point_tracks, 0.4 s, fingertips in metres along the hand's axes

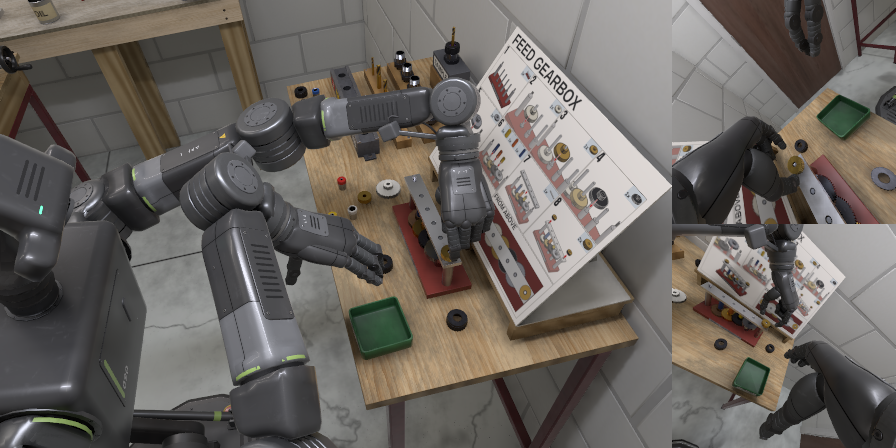R -6 66 710, 10 66 74, 98 -17 2, 96, tips 15 -12 123, 21 106 124, 4 106 125, -13 107 122, -28 104 102. L 187 27 818, 10 66 74, -6 -74 67, 27, tips 15 -18 124, 15 -76 126, 6 -44 74, -10 -40 66, -21 -39 60. Base. Camera 782, -10 -66 -74
0: (320.9, 212.4, 0.621)
1: (290.7, 276.9, 0.709)
2: (371.2, 262.7, 0.712)
3 thumb: (0.015, -0.012, 0.123)
4 index: (0.021, 0.106, 0.124)
5 middle: (0.004, 0.106, 0.125)
6 ring: (-0.013, 0.107, 0.122)
7 little: (-0.028, 0.104, 0.102)
10: (455.3, 186.9, 0.729)
11: (446.5, 228.6, 0.834)
12: (452.5, 250.7, 0.803)
13 thumb: (0.015, -0.018, 0.124)
14 index: (0.015, -0.076, 0.126)
15 middle: (0.006, -0.044, 0.074)
16 ring: (-0.010, -0.040, 0.066)
17 little: (-0.021, -0.039, 0.060)
base: (0.000, 0.000, 0.000)

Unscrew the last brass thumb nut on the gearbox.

0: (320.7, 212.4, 0.621)
1: (290.5, 276.9, 0.709)
2: (371.1, 262.7, 0.712)
10: (454.6, 192.3, 0.737)
11: (445.9, 233.0, 0.842)
12: (451.9, 255.0, 0.811)
15 middle: (0.006, -0.044, 0.073)
16 ring: (-0.010, -0.041, 0.065)
